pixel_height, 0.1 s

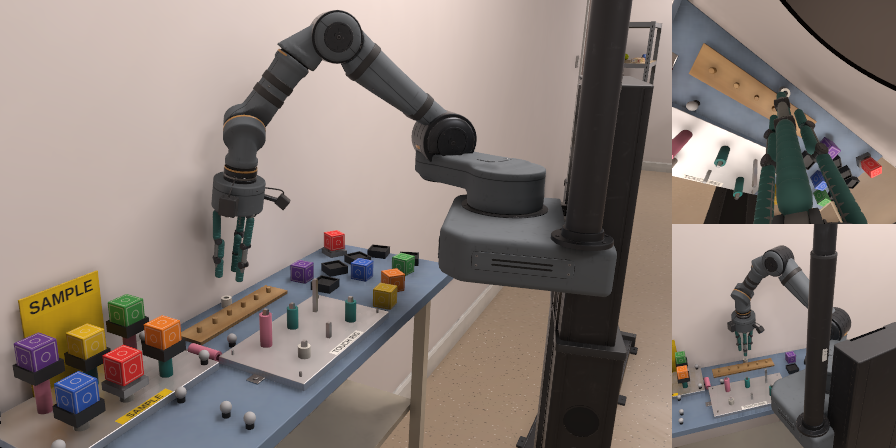R -212 457 1178, -14 99 9, -77 -17 62, 34. Base. Camera 543, 0 29 96, 100 0 0

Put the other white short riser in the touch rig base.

R228279062501495502500 B500500500
